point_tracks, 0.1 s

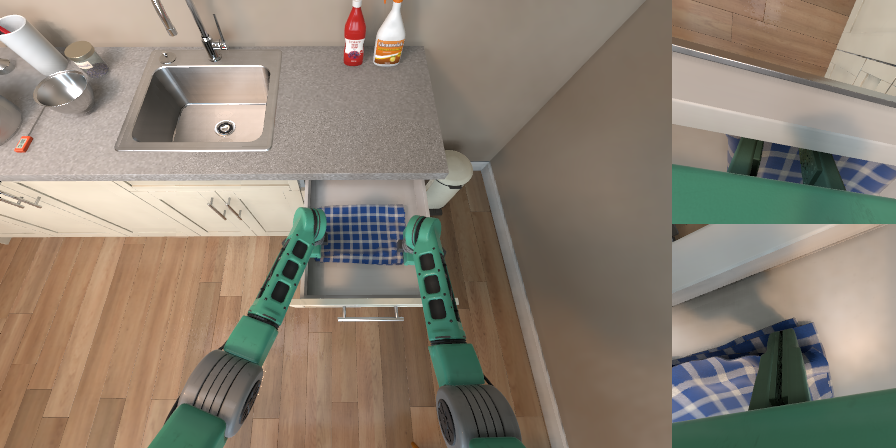R 243 109 858, 8 36 93, -7 93 -35, 2. L -71 86 866, 0 36 93, 0 -93 36, 29. Base. Head 0 69. Camera 850, 0 -36 -93
0: (412.2, 244.7, 0.746)
1: (404.7, 251.2, 0.862)
2: (404.9, 257.3, 0.854)
10: (312.1, 237.1, 0.754)
11: (315.1, 240.8, 0.875)
12: (314.7, 254.4, 0.857)
base: (0.000, 0.000, 0.000)
head: (-0.002, 1.201)

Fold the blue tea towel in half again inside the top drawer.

0: (413.2, 247.0, 0.744)
1: (405.8, 253.4, 0.860)
2: (405.4, 259.6, 0.852)
10: (312.1, 237.6, 0.755)
11: (315.0, 241.2, 0.876)
12: (314.6, 254.9, 0.858)
